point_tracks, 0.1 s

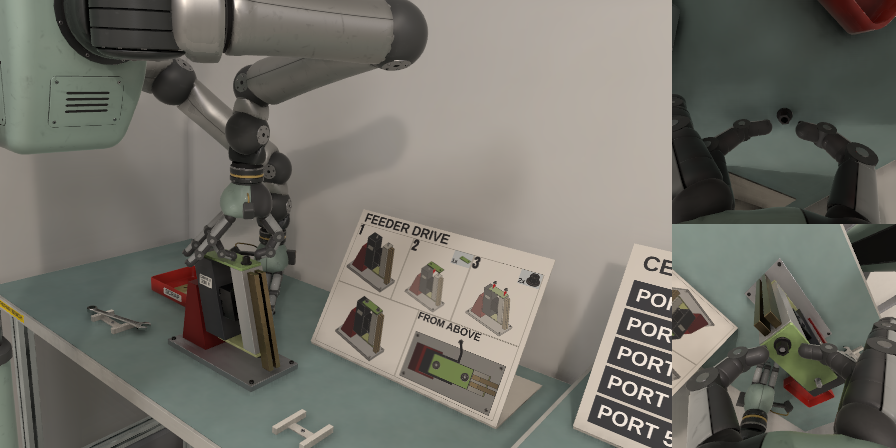R -166 65 1122, -6 96 28, -97 2 -26, 30, tips 0 -25 129, 23 99 132, 0 23 131, -23 102 129. L -150 181 1401, -6 96 26, 16 -24 96, 24, tips 0 22 129, 23 -102 129, 0 -20 131, -23 -102 129. Base. Camera 598, 6 -96 -28
0: (245.5, 195.0, 1.089)
1: (258.1, 258.2, 1.129)
2: (230.6, 259.1, 1.116)
3: (0.000, -0.025, 0.129)
4: (0.023, 0.099, 0.132)
5: (0.000, 0.023, 0.131)
6: (-0.023, 0.102, 0.129)
10: (271.1, 252.4, 1.370)
11: (271.9, 298.9, 1.422)
12: (266.9, 306.0, 1.380)
13: (0.000, 0.022, 0.129)
14: (0.023, -0.102, 0.129)
15: (0.000, -0.020, 0.131)
16: (-0.023, -0.102, 0.129)
base: (0.000, 0.000, 0.000)

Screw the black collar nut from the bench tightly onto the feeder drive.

0: (245.5, 188.2, 1.084)
1: (258.1, 251.8, 1.125)
2: (230.5, 252.6, 1.112)
4: (0.023, 0.102, 0.129)
6: (-0.023, 0.103, 0.130)
10: (271.0, 252.7, 1.370)
11: (271.8, 299.1, 1.422)
12: (266.8, 306.2, 1.380)
13: (0.000, 0.021, 0.129)
14: (0.023, -0.102, 0.130)
